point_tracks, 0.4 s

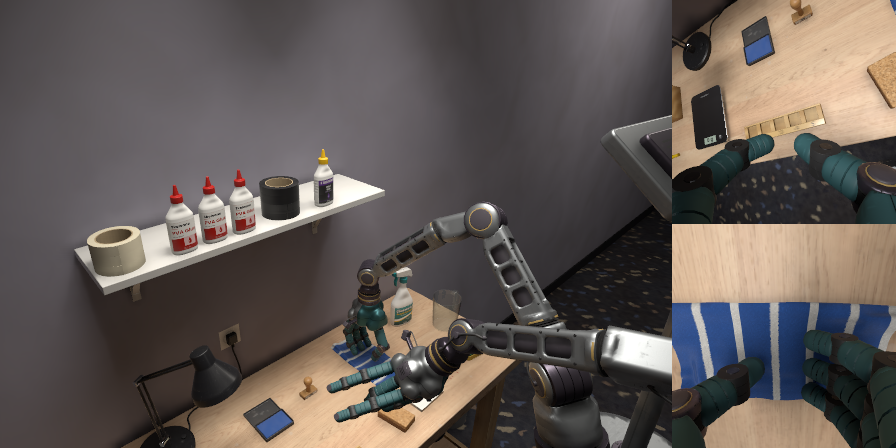R 125 490 1744, 1 91 42, -65 -31 70, 46, tips 0 -39 232, 37 35 234, 0 35 234, -37 35 234. L 124 492 1219, -54 67 52, 80 22 55, 23, tips 0 27 232, 37 -164 207, 0 -24 234, -37 -164 207. Camera 2103, -1 -91 -42
0: (367.5, 323.7, 1.694)
1: (373.0, 353.2, 1.722)
2: (361.3, 344.6, 1.767)
3: (0.000, -0.039, 0.232)
4: (0.037, 0.035, 0.234)
5: (0.000, 0.035, 0.234)
6: (-0.037, 0.035, 0.234)
10: (407.9, 382.5, 1.157)
11: (386.4, 403.7, 1.231)
12: (374.5, 403.8, 1.207)
13: (0.000, 0.027, 0.232)
14: (0.037, -0.164, 0.207)
15: (0.000, -0.024, 0.234)
16: (-0.037, -0.164, 0.207)

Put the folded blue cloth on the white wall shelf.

0: (367.4, 327.9, 1.702)
1: (372.8, 357.1, 1.729)
2: (361.0, 348.4, 1.776)
4: (0.037, 0.036, 0.234)
5: (0.000, 0.036, 0.234)
6: (-0.037, 0.036, 0.234)
10: (408.0, 382.5, 1.157)
11: (386.5, 403.7, 1.231)
12: (374.6, 403.8, 1.207)
15: (0.000, -0.025, 0.234)
16: (-0.037, -0.165, 0.207)
